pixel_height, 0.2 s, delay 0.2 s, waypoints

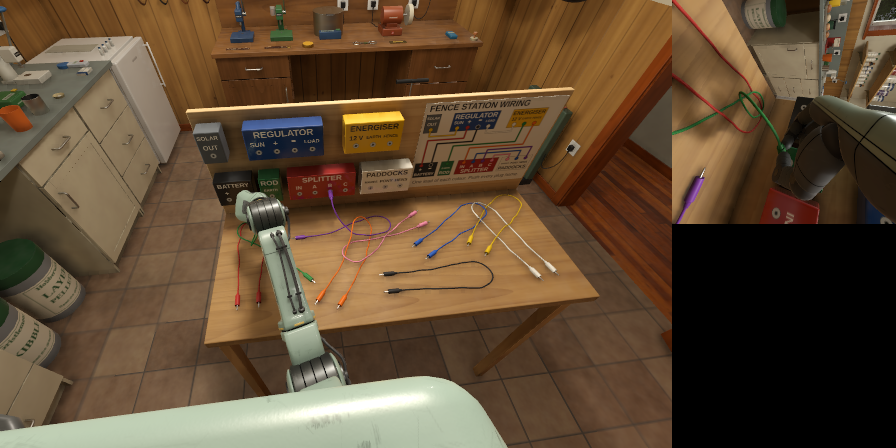R -199 632 623, 29 64 71, -95 8 31, 0, tips 22 42 129, 25 68 131, 8 53 78, -14 51 69. Base. Head 83 48. Camera 742, 0 74 67, 100 0 0

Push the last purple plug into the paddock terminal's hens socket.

R270208111498474495500t501505498i501495498m500500499r500500500 B500500500
